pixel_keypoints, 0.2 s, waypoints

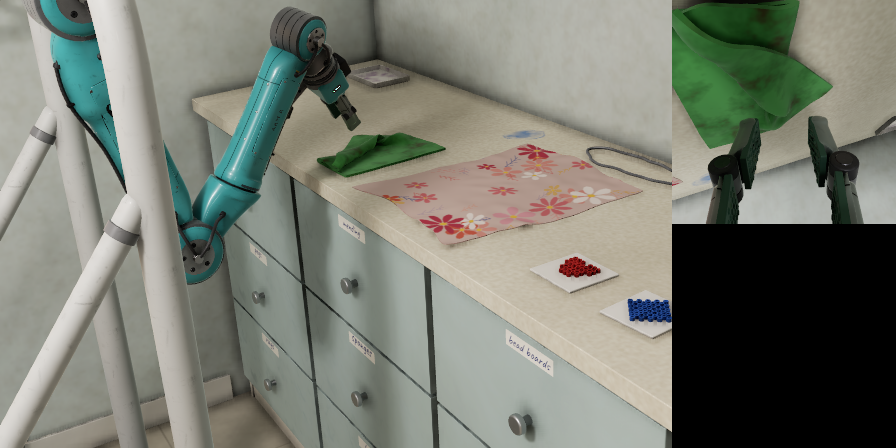R 15 -200 1720, 33 48 81, -61 -55 57, 36. Camera 600, -9 -91 -40

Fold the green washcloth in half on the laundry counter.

R487258555523330543504318546
